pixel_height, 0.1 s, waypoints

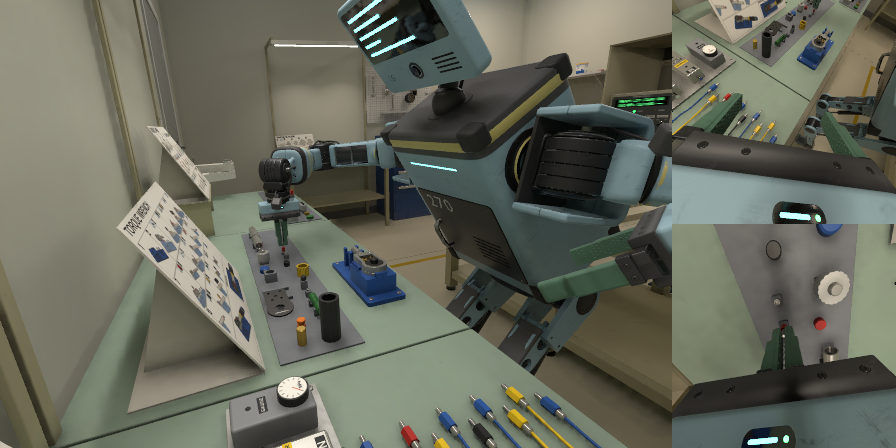R -177 327 953, 0 100 0, -94 0 -34, 5. L 253 173 352, -57 58 59, 72 0 69, 110. Base. Camera 368, -2 28 96, 100 6 0

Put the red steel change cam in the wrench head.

R281238048499500500496 L569269196501500499500 B500500500
